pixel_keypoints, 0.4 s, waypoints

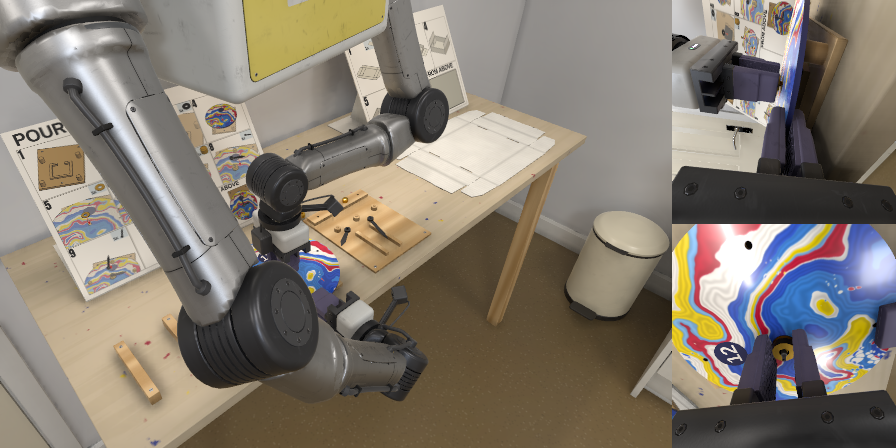R -92 71 827, -1 78 63, 63 49 -60, 19. L -30 129 789, -68 -47 56, -1 78 63, 4. Base. Camera 624, 1 -78 -63

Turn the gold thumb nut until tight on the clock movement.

R443478500449553495445564505 L533678501481619499481608503 B500500500
